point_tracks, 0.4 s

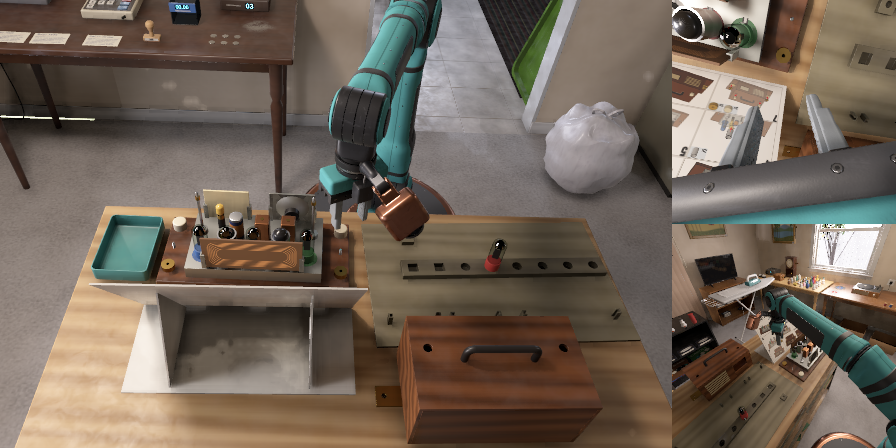R 25 -13 1036, -5 69 72, 89 -30 35, 44. Camera 954, 5 -69 -72
0: (353.6, 166.3, 0.949)
1: (333.0, 221.2, 1.024)
2: (363.9, 211.0, 1.047)

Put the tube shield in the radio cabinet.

0: (286.1, 164.5, 0.991)
1: (268.4, 212.1, 1.075)
2: (304.9, 212.4, 1.080)
